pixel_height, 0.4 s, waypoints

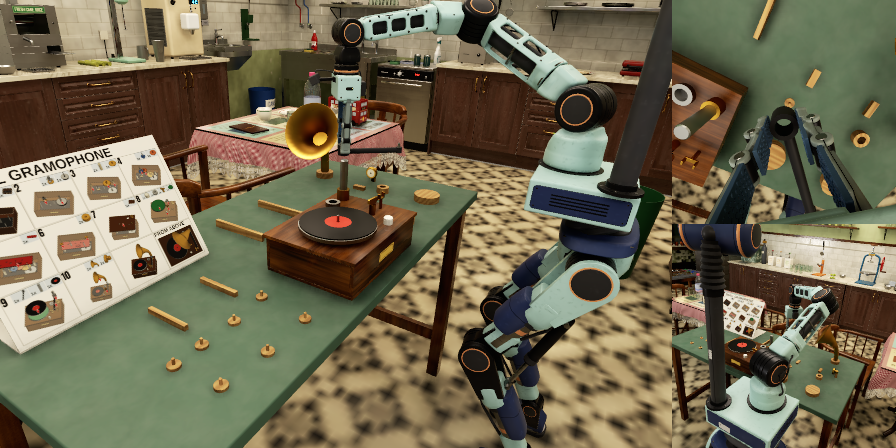R 31 322 1212, 0 100 0, -18 0 98, 31. Base. Camera 530, 1 42 91, 100 -3 0

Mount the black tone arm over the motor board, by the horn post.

R348137234499552500490 B500500500
